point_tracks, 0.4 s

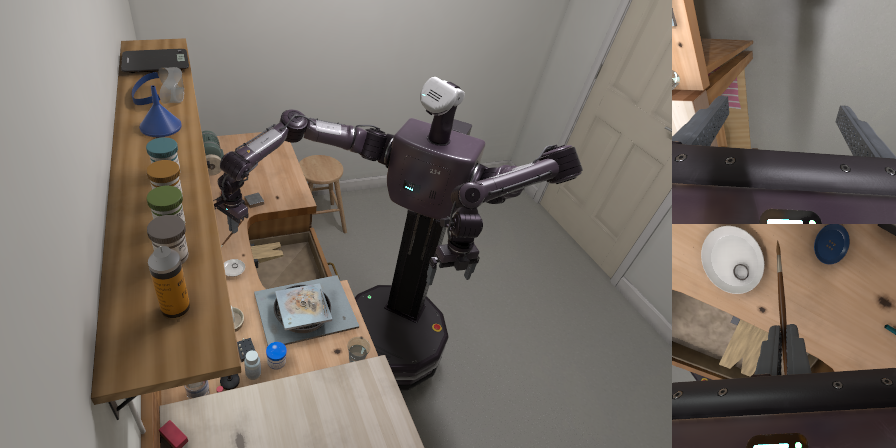R -365 16 1692, -10 74 67, -78 -48 41, 5. L 332 157 1399, -7 75 66, 97 -11 22, 110. Camera 1277, 7 -75 -66
0: (231.0, 201.7, 1.612)
1: (234.8, 229.3, 1.687)
2: (229.9, 225.9, 1.698)
10: (457.7, 247.4, 1.319)
11: (467.9, 273.6, 1.413)
12: (427.4, 279.4, 1.385)

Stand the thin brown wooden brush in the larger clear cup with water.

0: (243.5, 212.1, 1.546)
1: (250.0, 239.3, 1.625)
2: (246.6, 234.9, 1.639)
10: (457.7, 247.4, 1.320)
11: (467.9, 273.6, 1.413)
12: (427.4, 279.4, 1.385)
